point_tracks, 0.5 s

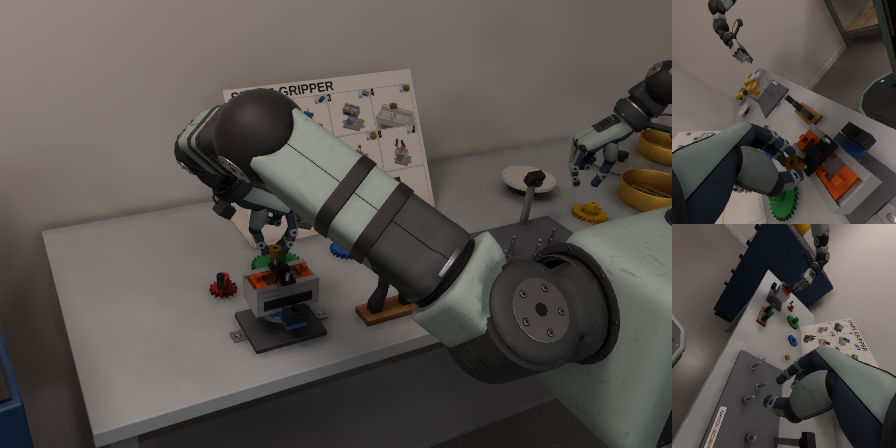R 434 -75 1173, -5 86 51, -100 -3 -6, 10, tips 12 23 104, 12 56 105, 5 37 62, -8 34 55. L -96 35 1045, -1 86 51, -89 21 -39, 15, tips 13 -26 104, 20 -54 105, 5 -52 105, -8 -36 47. Base. Camera 1520, 6 -86 -51
0: (602.9, 114.4, 1.112)
1: (593.9, 180.0, 1.174)
2: (576.9, 179.4, 1.172)
3: (0.012, 0.023, 0.104)
4: (0.012, 0.056, 0.105)
5: (0.005, 0.037, 0.062)
6: (-0.008, 0.034, 0.055)
10: (270.3, 175.6, 0.984)
11: (262.4, 248.1, 1.038)
12: (283.3, 243.0, 1.052)
13: (0.013, -0.026, 0.104)
14: (0.020, -0.054, 0.105)
15: (0.005, -0.052, 0.105)
16: (-0.008, -0.036, 0.047)
base: (0.000, 0.000, 0.000)

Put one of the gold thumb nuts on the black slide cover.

0: (603.0, 114.5, 1.112)
1: (593.9, 180.0, 1.174)
2: (576.9, 179.4, 1.172)
4: (0.012, 0.055, 0.105)
6: (-0.008, 0.034, 0.056)
10: (270.3, 178.3, 0.986)
11: (266.8, 249.4, 1.042)
12: (278.9, 246.4, 1.050)
13: (0.014, -0.035, 0.101)
14: (0.019, -0.049, 0.103)
15: (0.005, -0.048, 0.103)
